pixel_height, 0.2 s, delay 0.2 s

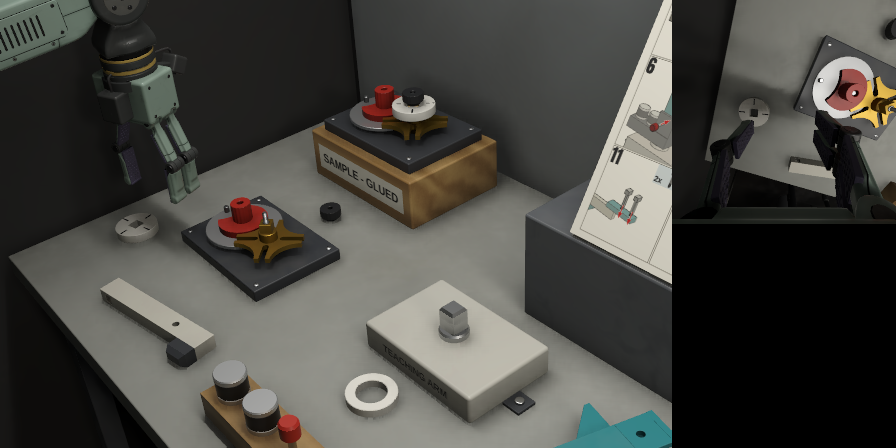R -285 571 1022, 0 100 0, 84 -1 -54, 76. Base. Camera 664, -6 54 84, 99 10 0

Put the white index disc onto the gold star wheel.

R132196056500511501500
